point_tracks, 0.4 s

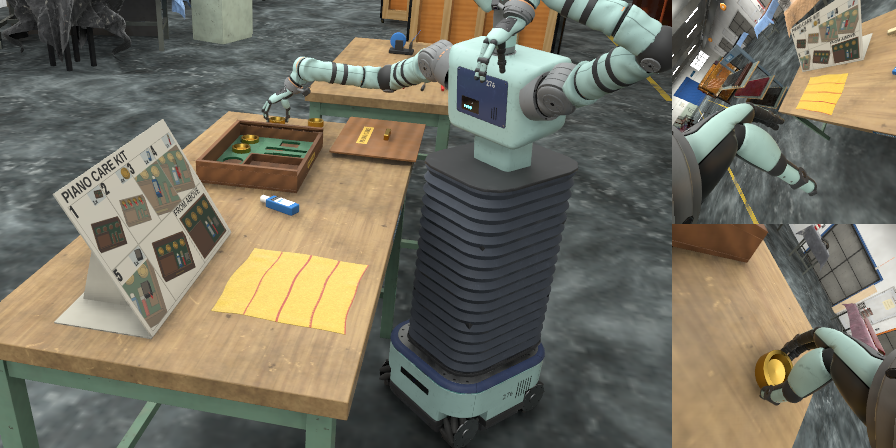R -203 -362 2267, -5 85 53, -100 0 -8, 50, tips 13 8 104, 18 71 105, 3 71 105. L 326 -318 1379, -5 89 45, 65 -31 69, 81, tips 13 10 103, 18 -89 104, 3 -90 105. Base. Camera 725, 4 -89 -45
0: (276.3, 84.9, 2.204)
1: (286.4, 118.4, 2.270)
2: (266.2, 118.0, 2.265)
3: (0.013, 0.008, 0.104)
4: (0.018, 0.071, 0.105)
5: (0.003, 0.071, 0.105)
10: (499.8, 12.2, 1.325)
11: (501.8, 67.9, 1.414)
12: (478.3, 75.1, 1.344)
13: (0.013, 0.010, 0.103)
14: (0.018, -0.089, 0.104)
15: (0.003, -0.090, 0.105)
base: (0.000, 0.000, 0.000)

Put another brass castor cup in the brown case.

0: (276.3, 79.2, 2.196)
1: (284.3, 112.9, 2.261)
2: (268.3, 112.7, 2.257)
3: (0.014, 0.022, 0.104)
4: (0.017, 0.061, 0.104)
5: (0.003, 0.065, 0.104)
10: (499.8, 12.2, 1.325)
11: (501.7, 67.9, 1.414)
12: (478.2, 75.1, 1.344)
